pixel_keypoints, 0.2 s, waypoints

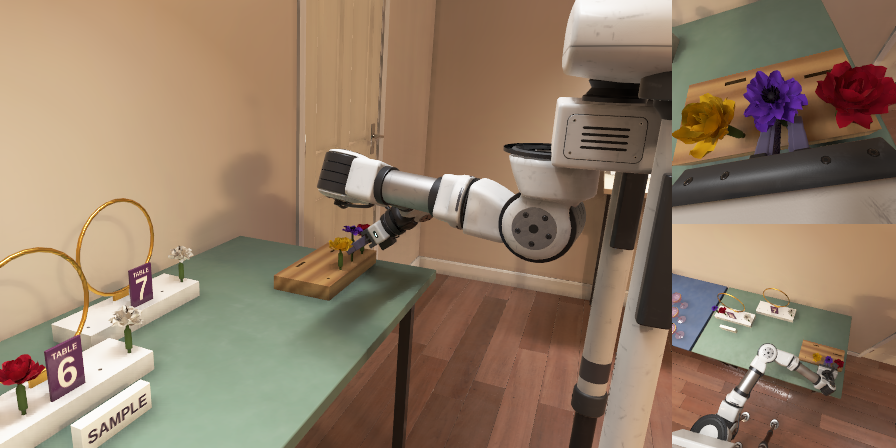R 42 63 1439, -73 48 49, 43 -24 87, 10. Base. Camera 1342, 2 -96 -27

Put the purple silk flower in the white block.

R549480494511516497514513491 B500500500
